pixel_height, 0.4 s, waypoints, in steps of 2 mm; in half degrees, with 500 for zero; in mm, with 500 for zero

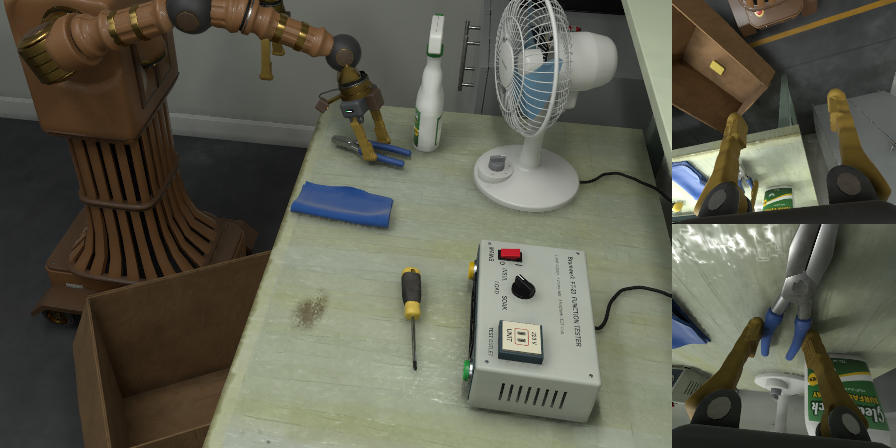R 81 875 1243, 33 92 -19, 48 1 88, 50. L -148 813 1484, 0 100 0, 17 0 98, 100. Camera 1655, 0 66 75, 100 0 0

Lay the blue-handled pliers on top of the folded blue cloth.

R374130414500500500482 L271061421500500500500
